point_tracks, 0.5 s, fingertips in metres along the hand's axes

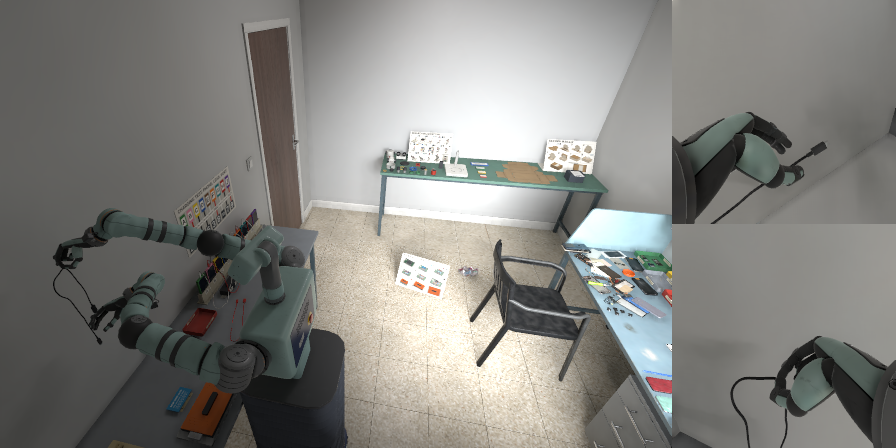R -811 134 986, -30 95 -7, -95 -29 13, 0, tips 15 32 90, 17 42 91, 5 37 54. L -797 351 1122, -18 78 -60, 98 9 -17, 28, tips 13 -19 104, 17 -60 106, 4 -60 105. Base. Camera 2147, -1 -83 -55
0: (76.9, 229.6, 0.994)
1: (65.5, 269.0, 0.985)
2: (59.8, 266.9, 0.987)
3 thumb: (0.015, 0.032, 0.090)
4 index: (0.017, 0.042, 0.091)
5 middle: (0.005, 0.037, 0.054)
10: (120.1, 294.3, 1.195)
11: (106.1, 327.4, 1.118)
12: (93.9, 325.3, 1.126)
13 thumb: (0.013, -0.019, 0.104)
14 index: (0.017, -0.060, 0.106)
15 middle: (0.004, -0.060, 0.105)
base: (0.000, 0.000, 0.000)

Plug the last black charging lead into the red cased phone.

0: (76.7, 229.6, 0.994)
1: (65.4, 269.0, 0.985)
2: (59.6, 266.9, 0.987)
3 thumb: (0.016, 0.036, 0.089)
4 index: (0.017, 0.039, 0.090)
5 middle: (0.005, 0.037, 0.055)
10: (117.0, 305.8, 1.200)
11: (105.1, 339.4, 1.124)
12: (92.2, 338.0, 1.129)
13 thumb: (0.012, -0.019, 0.104)
